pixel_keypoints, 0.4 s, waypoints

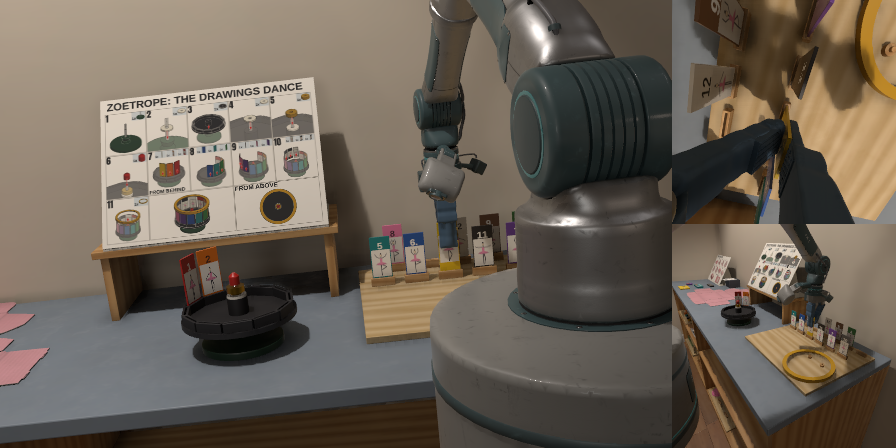R 210 31 1427, 11 97 23, -1 23 -97, 2. Base. Camera 1213, -11 -97 -23

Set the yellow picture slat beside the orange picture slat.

R601353484606449483607451487 B500500500
